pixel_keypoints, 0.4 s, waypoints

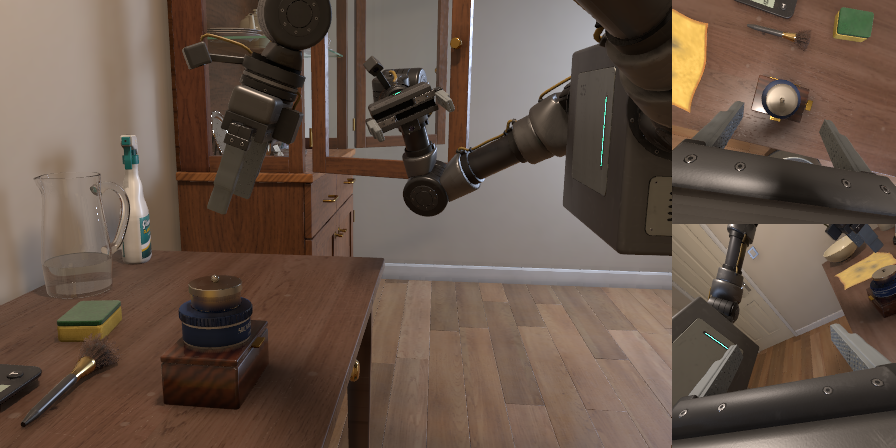R 126 -170 1013, 9 37 -92, -92 39 7, 110. L -118 -35 713, -35 91 22, 10 -20 98, 95. Camera 1097, -1 -98 -19

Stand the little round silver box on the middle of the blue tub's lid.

R563321500 L433282495412424495385443494
